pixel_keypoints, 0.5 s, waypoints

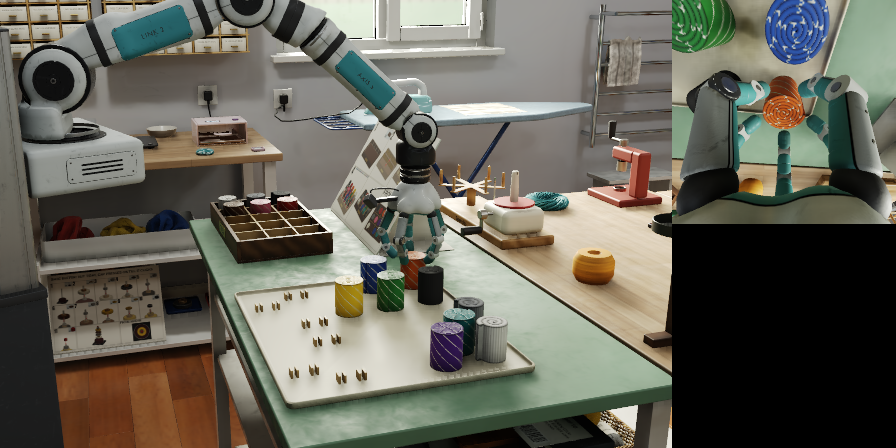R 156 58 1631, 0 96 28, 51 -25 82, 62, tips 0 -39 146, 37 -12 147, 23 31 147, -23 32 147, -37 -12 146. Base. Camera 1396, -1 -96 -28

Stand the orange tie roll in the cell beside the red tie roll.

R577459501568552503583537499t500504500i495502500m497495500r503496500l504501500 B500500500
